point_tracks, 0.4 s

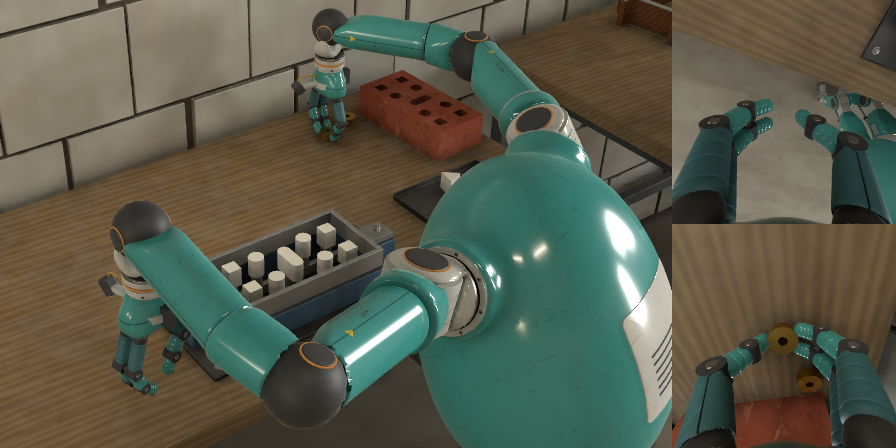R -16 -196 2333, -2 81 58, -52 -50 69, 25, tips 0 -24 145, 12 19 146, -12 17 146. L -240 199 1495, -1 82 58, 62 -44 64, 24, tips 0 21 146, 12 -20 146, -12 -20 147. Base. Camera 2059, 2 -82 -58
0: (328.2, 77.7, 2.264)
1: (332.7, 133.8, 2.318)
2: (321.6, 124.2, 2.349)
3: (0.000, -0.024, 0.145)
4: (0.012, 0.019, 0.146)
5: (-0.012, 0.017, 0.146)
10: (148.0, 302.0, 1.426)
11: (167.2, 363.3, 1.509)
12: (143.4, 380.7, 1.481)
13: (0.000, 0.021, 0.146)
14: (0.012, -0.020, 0.146)
15: (-0.012, -0.020, 0.147)
base: (0.000, 0.000, 0.000)

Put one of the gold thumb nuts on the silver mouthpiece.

0: (328.2, 69.1, 2.253)
1: (330.9, 124.1, 2.312)
2: (323.4, 117.7, 2.333)
3: (0.000, -0.015, 0.143)
4: (0.012, 0.014, 0.145)
5: (-0.012, 0.011, 0.144)
13: (0.000, 0.021, 0.145)
14: (0.012, -0.021, 0.146)
15: (-0.012, -0.021, 0.146)
